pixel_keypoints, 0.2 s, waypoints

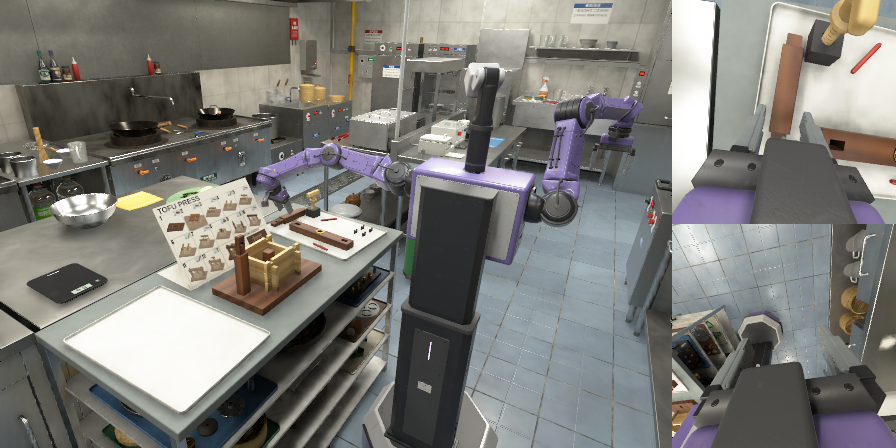R 981 -197 1505, -2 91 42, 85 23 -46, 94. L -232 -68 1911, 28 63 72, 80 27 -54, 50. Base. Camera 805, 2 -91 -42

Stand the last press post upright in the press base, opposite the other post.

R779368500 L439454503454483503443477503 B500500500
